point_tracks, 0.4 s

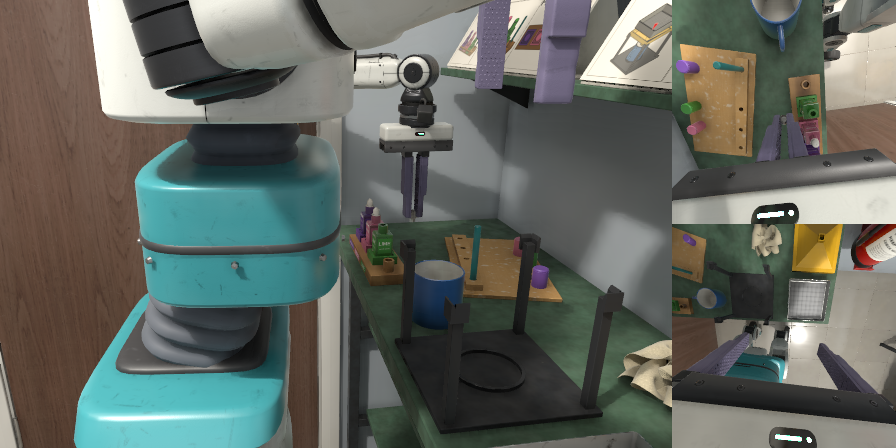R 150 -119 443, -1 95 32, 6 32 -95, 128. L 149 -27 1041, 0 95 32, -99 5 -15, 11. Base. Camera 427, 1 -95 -32
0: (534.1, -85.1, 0.405)
1: (486.8, 74.3, 0.513)
2: (556.5, 85.9, 0.373)
10: (414.4, 147.7, 1.003)
11: (403.9, 209.5, 1.038)
12: (419.4, 208.8, 1.043)
base: (0.000, 0.000, 0.000)

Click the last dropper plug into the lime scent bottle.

0: (533.6, -85.3, 0.405)
1: (486.5, 74.1, 0.513)
2: (556.2, 85.5, 0.373)
10: (390.6, 144.7, 0.997)
11: (383.4, 206.8, 1.033)
12: (393.5, 206.4, 1.036)
